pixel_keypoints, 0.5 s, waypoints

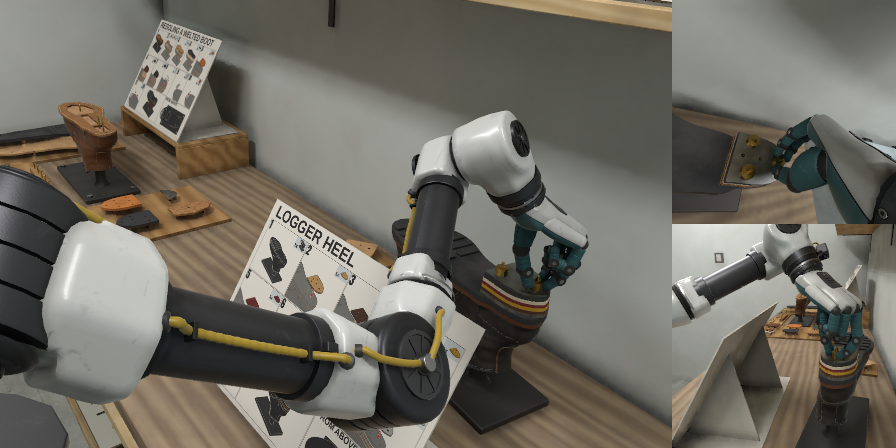R 274 75 829, -4 90 44, 98 -4 18, 8, tips 16 35 124, 24 58 125, 6 58 124, -10 40 60, -20 39 54. Base. Camera 658, 4 -90 -44

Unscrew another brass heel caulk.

R717460498699586491701576505t501512496i499495498m500497498r500501497l500501497 B500500500
